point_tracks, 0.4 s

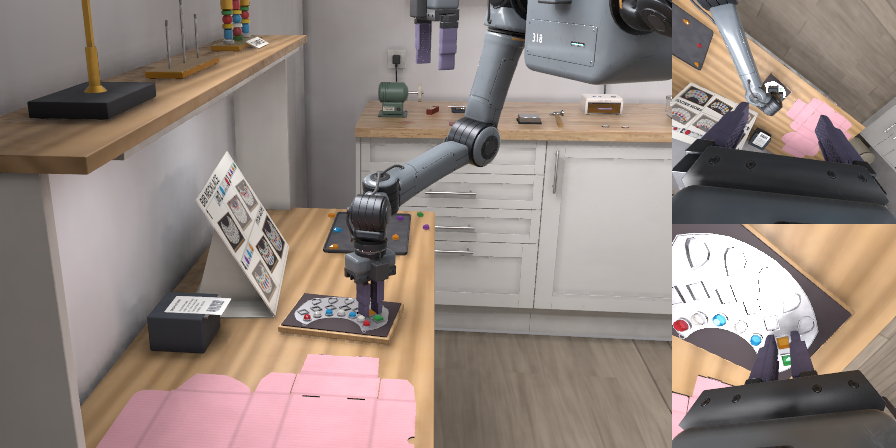R 71 174 1569, 1 94 33, 87 -17 47, 20. L 184 -306 1412, 1 95 32, 30 31 -90, 94. Base. Camera 709, -1 -95 -32
0: (369.3, 253.0, 1.529)
1: (360.8, 309.2, 1.559)
2: (377.4, 304.9, 1.578)
10: (435.5, -8.3, 1.373)
11: (446.7, 62.5, 1.360)
12: (421.2, 55.7, 1.463)
base: (0.000, 0.000, 0.000)

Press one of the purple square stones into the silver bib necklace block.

0: (369.1, 250.3, 1.527)
1: (360.9, 306.5, 1.557)
2: (376.5, 302.5, 1.575)
10: (435.4, -8.4, 1.373)
11: (446.5, 62.4, 1.360)
12: (421.1, 55.7, 1.463)
